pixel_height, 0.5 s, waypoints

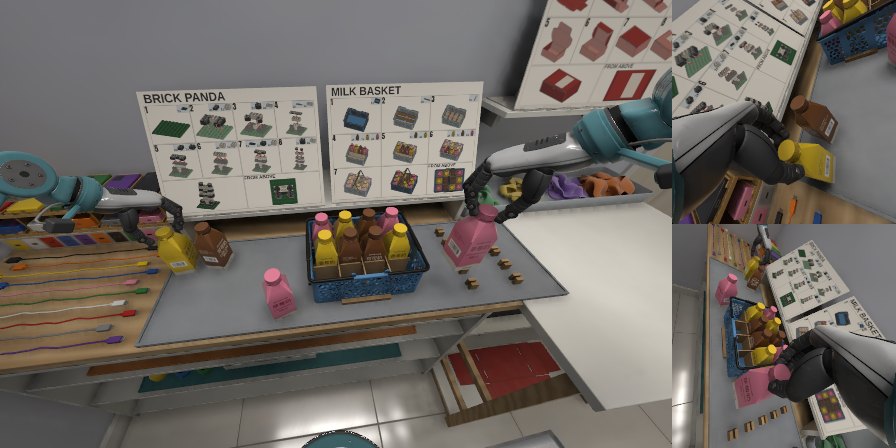R 256 246 285, 0 100 0, -79 0 61, 22, tips 15 29 124, 22 66 125, 4 66 125. L -399 373 360, 0 100 0, -59 0 -81, 47, tips 15 -16 124, 21 -78 125, 4 -78 125. Camera 515, 0 69 72, 100 0 0

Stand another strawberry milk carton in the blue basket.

R462206272500503500485t505529489i498480493m501490496 L163231142t500500500i500500500m500500500
